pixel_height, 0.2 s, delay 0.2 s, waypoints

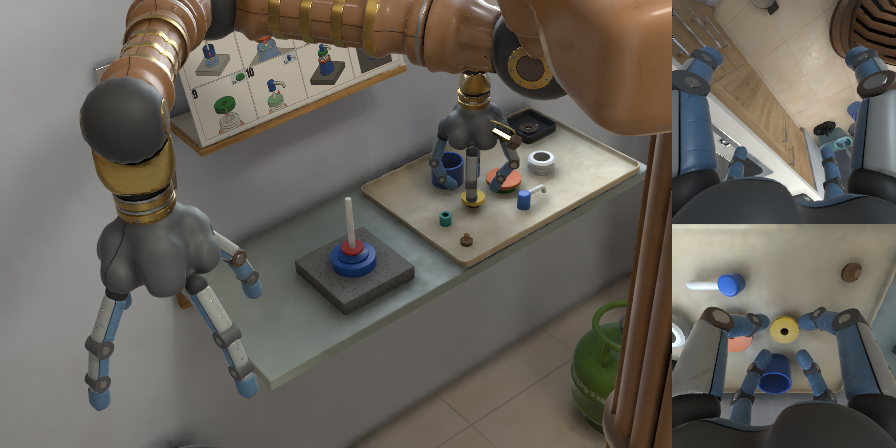R 186 1048 1499, 0 100 0, -99 0 17, 62, tips 0 -41 179, 41 0 179, 0 41 179, -41 0 179. L -233 707 747, 0 100 0, 68 0 73, 195, tips 0 110 179, 110 0 179, 0 -110 179, -110 0 179. Camera 1107, -5 60 80, 100 8 0

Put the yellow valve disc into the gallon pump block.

R473191037500500500499t500501500i499500500m500500500r501500500 L178337400501501499500
